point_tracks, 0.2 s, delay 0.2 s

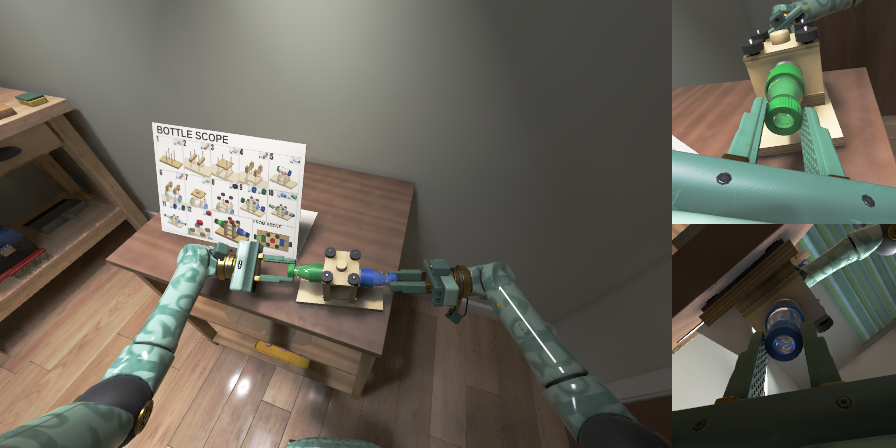R 131 128 570, -99 2 11, -10 39 -91, 31. L -108 107 587, 99 10 3, -9 95 -28, 31. Base. Head 3 48. Camera 1333, 0 -67 -74
0: (448.9, 280.3, 0.557)
1: (391.9, 273.4, 0.594)
2: (394.4, 287.0, 0.547)
10: (236.3, 264.5, 0.584)
11: (286.9, 280.6, 0.580)
12: (290.0, 258.6, 0.595)
base: (0.000, 0.000, 0.000)
head: (0.052, 0.833)

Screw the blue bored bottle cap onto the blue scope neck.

0: (448.2, 279.7, 0.559)
1: (391.1, 275.7, 0.598)
2: (394.8, 285.0, 0.540)
10: (236.4, 266.2, 0.584)
11: (287.5, 284.1, 0.586)
12: (289.8, 255.6, 0.589)
